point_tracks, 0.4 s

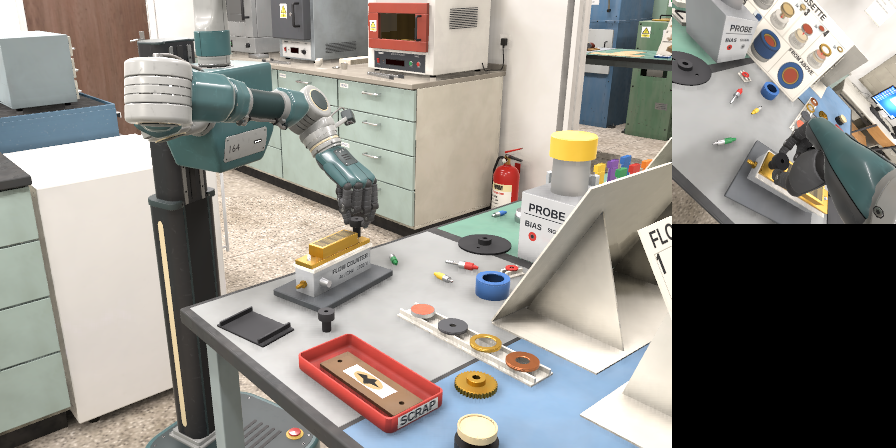R 38 -8 1224, 2 94 34, 76 20 -61, 11, tips 14 28 124, 16 65 125, 7 45 69, -10 42 61, -22 41 55. Base. Camera 524, -2 -94 -34
0: (354.8, 155.5, 1.183)
1: (349.1, 216.8, 1.234)
2: (362.2, 220.1, 1.215)
3: (0.014, 0.028, 0.124)
4: (0.016, 0.065, 0.125)
5: (0.007, 0.045, 0.069)
6: (-0.010, 0.042, 0.061)
7: (-0.022, 0.041, 0.055)
base: (0.000, 0.000, 0.000)

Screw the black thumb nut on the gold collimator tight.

0: (354.8, 155.3, 1.184)
1: (347.7, 216.2, 1.236)
2: (363.7, 220.2, 1.213)
3: (0.013, 0.024, 0.125)
4: (0.018, 0.070, 0.125)
5: (0.007, 0.045, 0.068)
7: (-0.021, 0.041, 0.055)
